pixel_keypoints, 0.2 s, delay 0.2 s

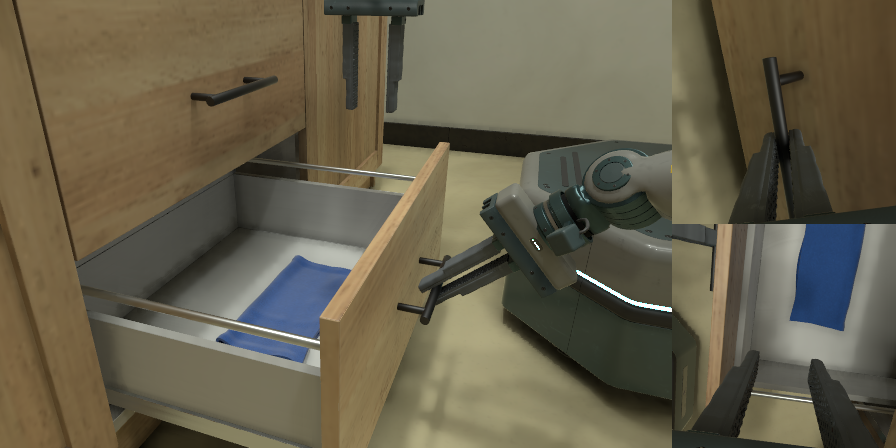R 52 -179 763, 0 91 42, -94 -14 32, 49. L 131 87 696, -71 48 51, -61 -78 -11, 12. Camera 558, 0 -91 -42

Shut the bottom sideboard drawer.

R537185500 L627525529550576527558593525
